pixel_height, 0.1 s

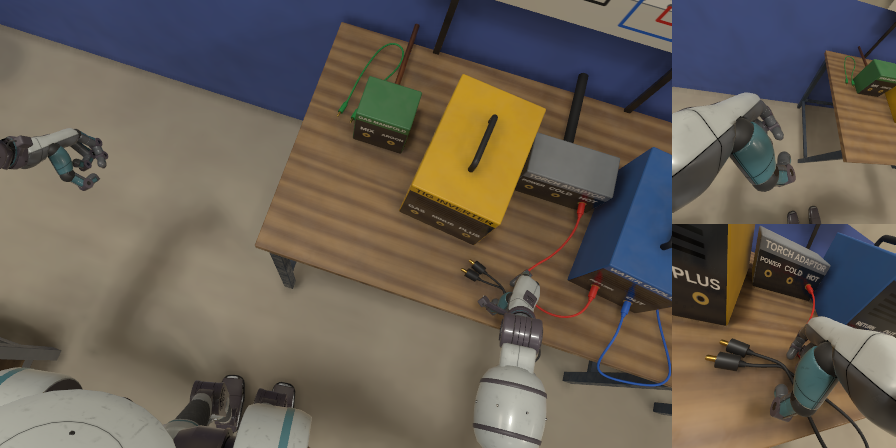R 490 1371 191, -10 99 11, 72 -1 69, 32, tips 23 22 136, 24 95 138, 9 54 93. L -503 1112 423, 56 74 -37, -6 -40 -91, 13, tips 24 -35 133, 26 -82 135, 9 -55 93. Base. Camera 1381, 3 96 27, 100 -3 0

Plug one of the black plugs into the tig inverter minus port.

R503292010500500500501t500500500i500501500m500500500 L100173269
